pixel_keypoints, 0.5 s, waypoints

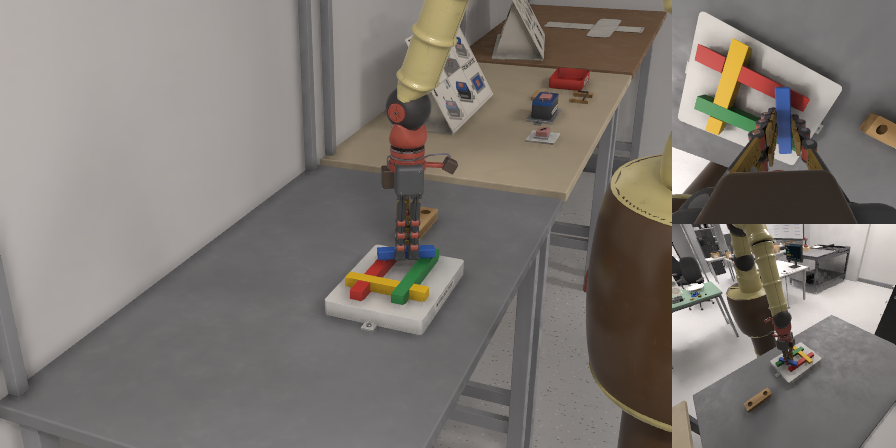R 134 43 1654, 2 91 42, -6 -41 91, 21. Base. Camera 811, -3 -91 -42

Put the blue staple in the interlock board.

R569449501569545496565525506 B500500500
